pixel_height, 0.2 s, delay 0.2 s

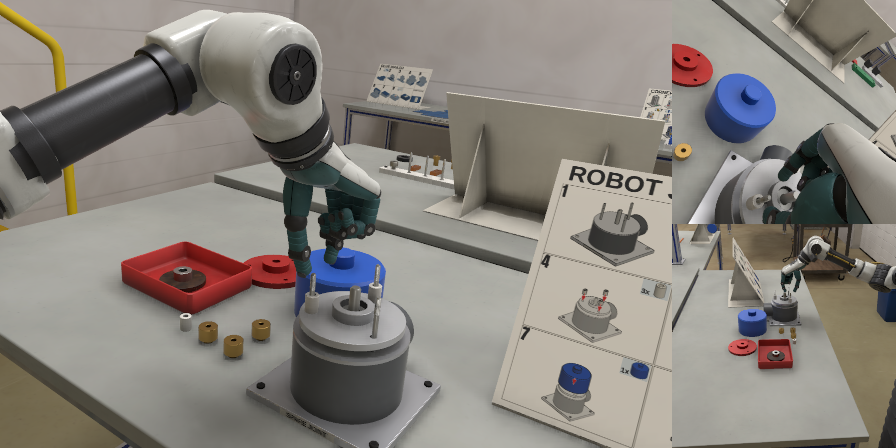R -2 222 523, 0 100 0, 60 0 80, 16, tips 15 25 125, 15 68 126, 6 44 74, -10 40 66, -22 39 60. Base. Camera 387, 3 33 94, 100 -8 0

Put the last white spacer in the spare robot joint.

R280230176500513500501t500500500i500500500m500500500r500500500l500500500 B500500500
